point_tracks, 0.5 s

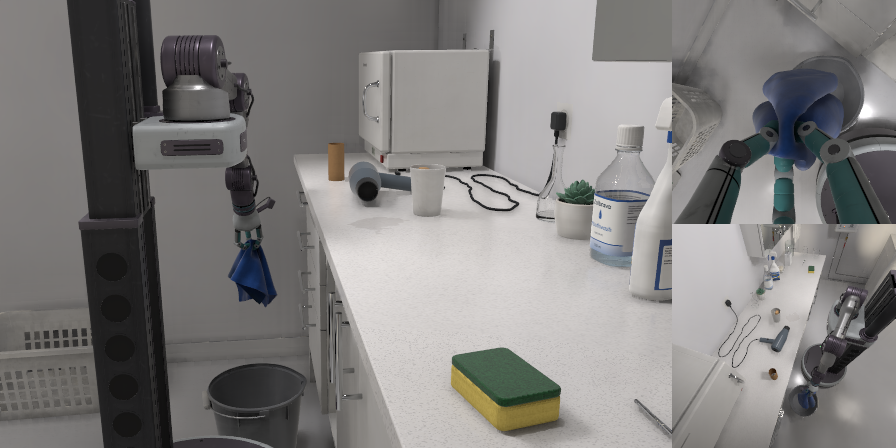R -235 58 1796, 3 77 64, 26 61 -75, 1, tips 0 -7 126, 6 4 124, -6 3 115. Camera 1178, -1 -97 -24
0: (244.1, 210.2, 1.719)
1: (248.8, 241.8, 1.803)
2: (250.1, 246.6, 1.788)
3: (0.000, -0.007, 0.126)
4: (0.006, 0.004, 0.124)
5: (-0.006, 0.003, 0.115)

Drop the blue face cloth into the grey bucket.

0: (244.8, 229.8, 1.731)
1: (248.3, 255.9, 1.830)
2: (251.8, 269.6, 1.787)
3: (0.000, 0.030, 0.097)
4: (-0.031, -0.018, 0.083)
5: (0.010, -0.005, 0.103)
